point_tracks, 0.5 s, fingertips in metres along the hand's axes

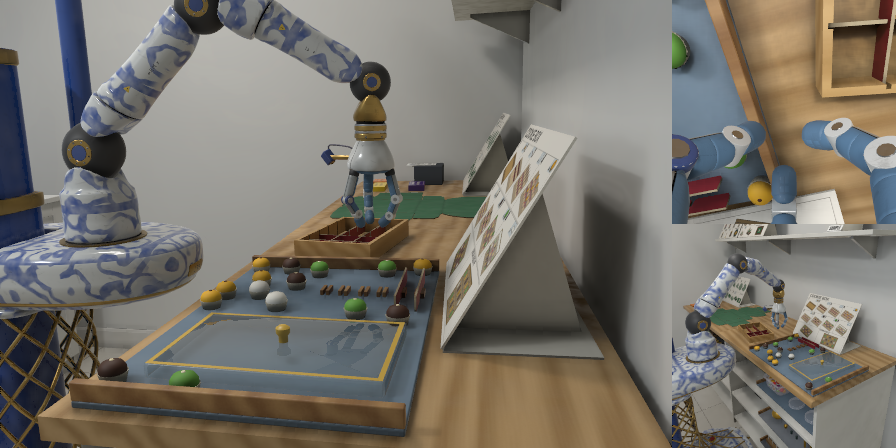R 67 -10 1130, 2 98 20, 84 -12 53, 30, tips 0 -23 146, 20 11 147, -20 12 147. Base. Camera 307, -4 -98 -19
0: (369.7, 154.2, 1.106)
1: (359.6, 219.2, 1.117)
2: (380.7, 216.1, 1.143)
3 thumb: (0.000, -0.023, 0.146)
4 index: (0.020, 0.011, 0.147)
5 middle: (-0.020, 0.012, 0.147)
base: (0.000, 0.000, 0.000)

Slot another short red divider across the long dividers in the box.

0: (381.0, 158.4, 1.021)
1: (368.2, 227.9, 1.039)
2: (395.5, 225.9, 1.050)
5 middle: (-0.020, 0.012, 0.146)
